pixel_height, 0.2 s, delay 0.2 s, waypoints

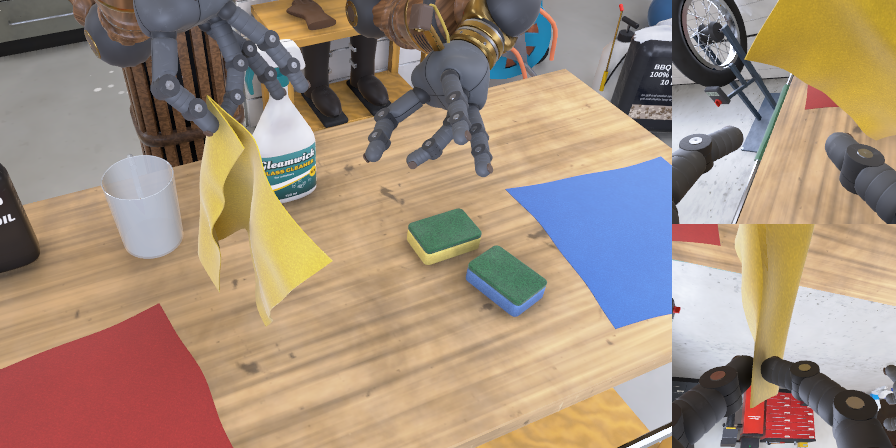R -107 365 549, 37 83 -43, 72 4 69, 1, tips 0 -25 145, 23 77 145, 0 -6 143, -23 78 145. L 67 429 563, -58 38 -72, -58 43 69, 50, tips 0 35 145, 23 -102 129, 0 -33 146, -23 -102 129. Camera 706, 0 69 72, 100 0 0

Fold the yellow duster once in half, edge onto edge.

R227102347497495500499t500508498i500500500m500494496r500500500 L394152278499500500499t500500500i500500500m500500500r500500500
